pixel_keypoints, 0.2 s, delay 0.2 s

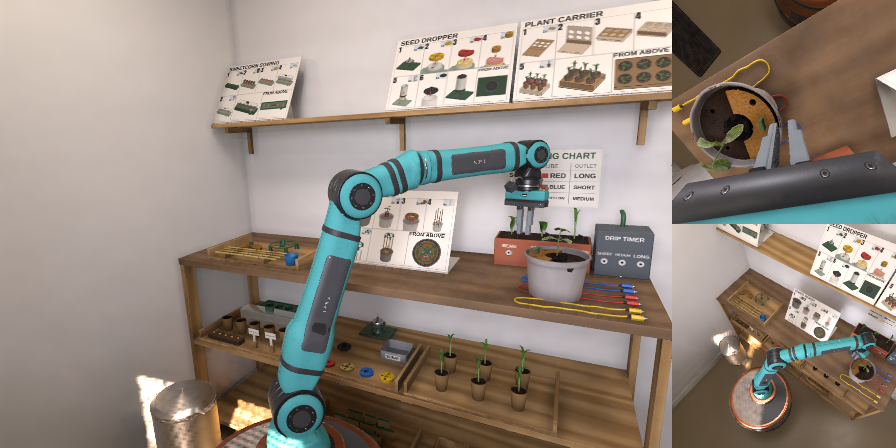R 563 19 1254, -1 99 16, -73 -11 67, 13. Base. Camera 501, -5 -98 -22

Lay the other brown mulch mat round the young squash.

R679448510681509510670507509 B500500500
